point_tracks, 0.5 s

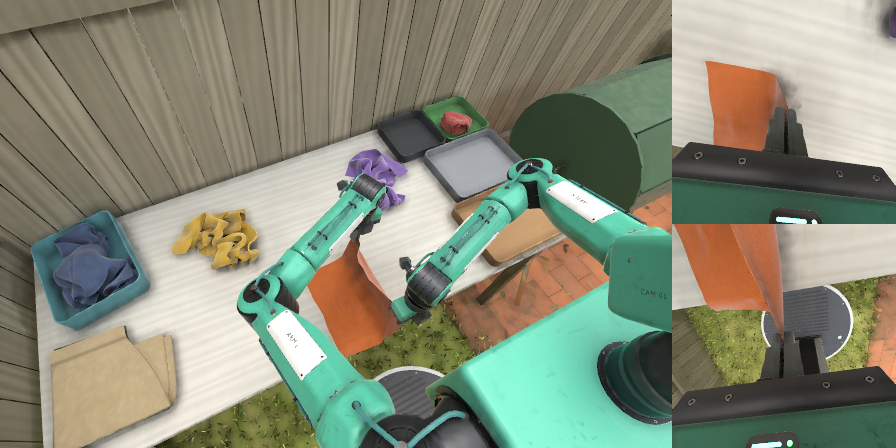R 178 247 939, -11 57 82, 89 -31 33, 2. L 56 37 1066, -11 57 82, 89 -31 33, 2. Base. Camera 1067, 2 -53 -85
0: (416.2, 299.2, 0.841)
1: (399.4, 319.0, 0.935)
2: (406.3, 315.7, 0.943)
10: (360.6, 211.5, 0.968)
11: (357.1, 234.3, 1.070)
12: (350.7, 236.6, 1.063)
base: (0.000, 0.000, 0.000)

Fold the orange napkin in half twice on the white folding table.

0: (428.3, 297.0, 0.884)
1: (410.8, 316.2, 0.978)
2: (416.8, 313.3, 0.985)
10: (373.6, 213.1, 1.012)
11: (368.3, 235.1, 1.113)
12: (362.5, 237.2, 1.106)
